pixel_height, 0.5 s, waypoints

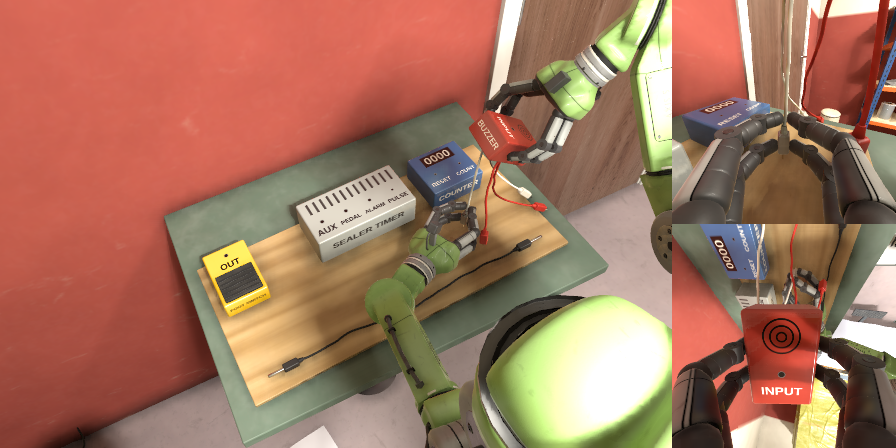R 230 670 664, -66 74 -9, 37 23 -90, 63, tips 19 -41 146, 18 38 146, -18 37 146, -18 -42 146. L 180 879 666, 62 9 78, 79 0 -62, 2, tips 19 10 146, 18 -8 146, -18 -13 147, -18 13 147. Base. Camera 956, -6 80 60, 100 8 0

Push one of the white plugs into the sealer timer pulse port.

R508135289500500501486t500530492i501457484m501457484r501542487 L463215076501500499501t499499500i500499500m500506498r500497499 B500500500
